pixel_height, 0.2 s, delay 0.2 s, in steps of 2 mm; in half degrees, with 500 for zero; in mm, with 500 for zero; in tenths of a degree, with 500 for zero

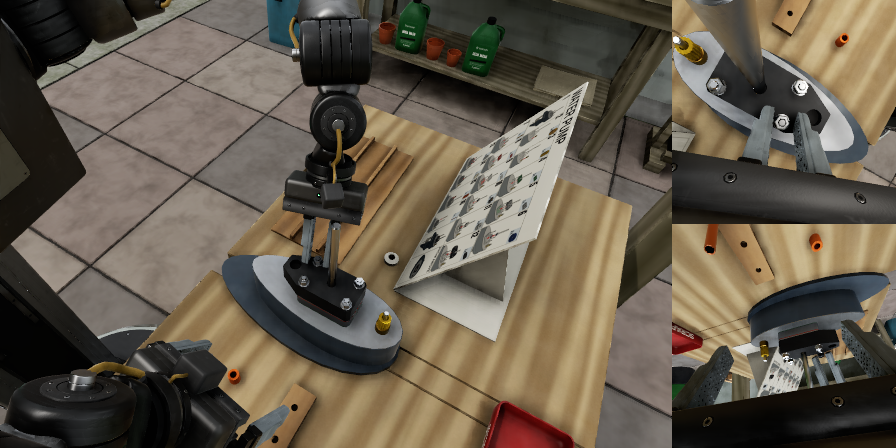R -85 476 157, 35 81 47, -80 0 60, 110. L -1 523 363, -10 90 -43, -98 0 22, 22. Base. Camera 1468, 4 77 63, 100 -5 0

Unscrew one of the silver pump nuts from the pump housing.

R236381496 L316255473500534500500 B500500500
